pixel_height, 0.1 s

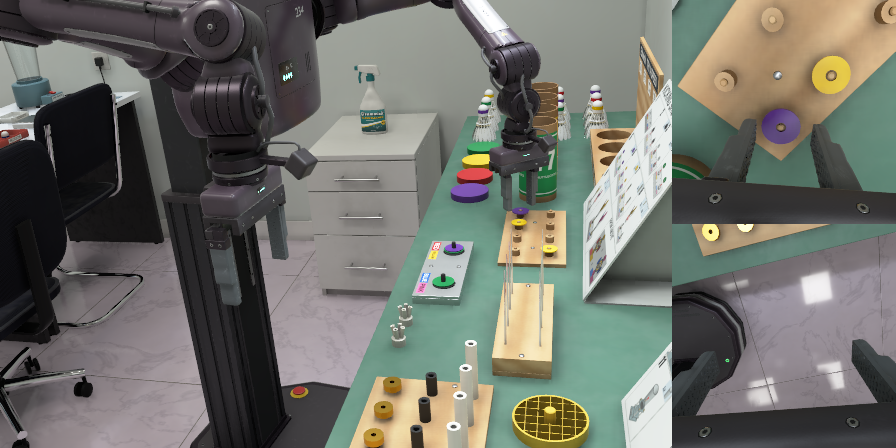R -139 384 799, 0 100 0, -40 0 -92, 110. L 317 576 1403, 0 100 0, -94 0 -34, 45. Camera 618, -4 38 92, 99 11 0

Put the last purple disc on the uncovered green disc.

R256269234500500500500 L519204034
